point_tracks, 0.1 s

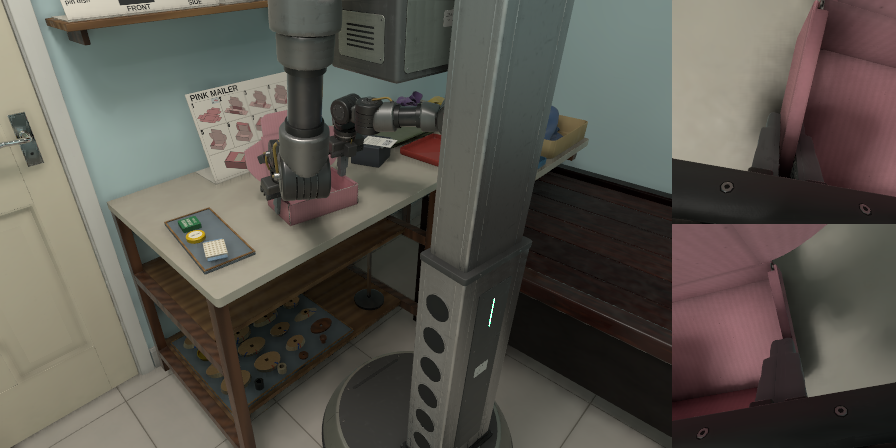R 18 -162 1413, -7 77 64, 85 -29 44, 0. L -162 -45 1339, -13 67 73, 85 -30 43, 9. Base. Camera 676, -3 -86 -52
0: (343.9, 135.9, 1.337)
1: (338.0, 171.2, 1.409)
2: (343.5, 169.7, 1.417)
10: (281.5, 177.0, 1.252)
11: (284.1, 206.2, 1.346)
12: (275.1, 209.1, 1.333)
base: (0.000, 0.000, 0.000)

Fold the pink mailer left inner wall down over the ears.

0: (344.0, 139.0, 1.344)
1: (338.4, 174.1, 1.415)
2: (343.8, 172.5, 1.424)
10: (280.2, 174.5, 1.250)
11: (285.3, 203.4, 1.346)
12: (272.3, 207.6, 1.328)
